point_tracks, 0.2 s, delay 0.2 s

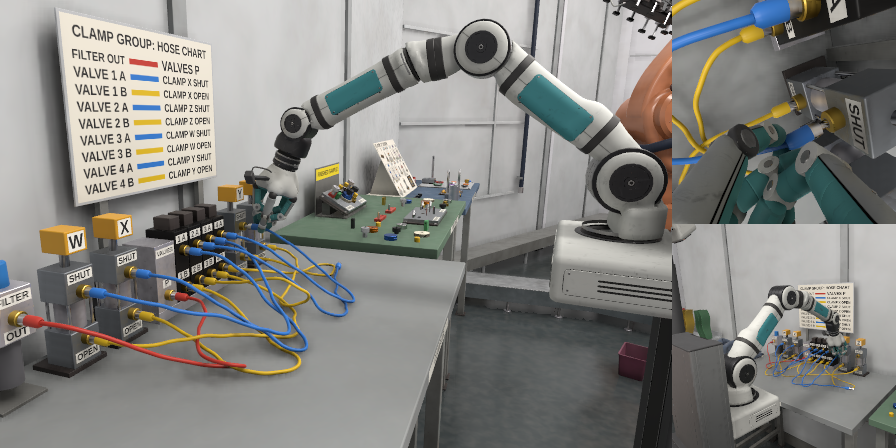R -171 3 1190, -36 89 28, 3 -29 96, 17, tips 0 -11 148, -20 6 93, 17 23 146, -6 7 146, 13 4 124. Base. Camera 393, 1 -98 -22
0: (279.3, 177.4, 1.157)
1: (260.9, 226.4, 1.173)
2: (263.5, 221.9, 1.208)
3: (0.000, -0.011, 0.148)
4: (-0.020, 0.006, 0.093)
5: (0.017, 0.023, 0.146)
6: (-0.006, 0.007, 0.146)
7: (0.013, 0.004, 0.124)
base: (0.000, 0.000, 0.000)

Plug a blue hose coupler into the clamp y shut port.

0: (278.3, 177.7, 1.158)
1: (260.4, 225.7, 1.181)
2: (262.0, 223.0, 1.202)
3: (0.000, -0.006, 0.145)
6: (-0.003, 0.005, 0.145)
7: (0.013, 0.005, 0.122)
